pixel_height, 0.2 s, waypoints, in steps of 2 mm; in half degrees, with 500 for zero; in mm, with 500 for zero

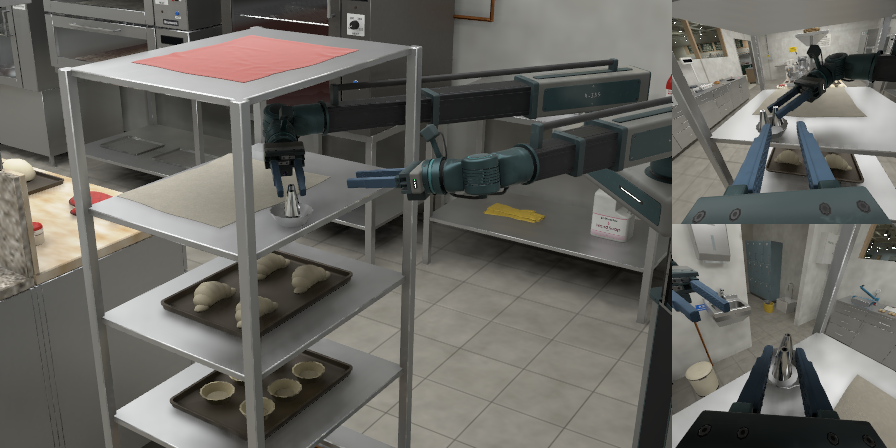R -91 579 1605, 16 30 -94, -99 0 -17, 32. L 39 547 1572, -91 17 39, 39 0 92, 35. Camera 1954, 0 38 93, 100 1 0

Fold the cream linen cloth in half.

R290180692495501499503 L356178703500501500500
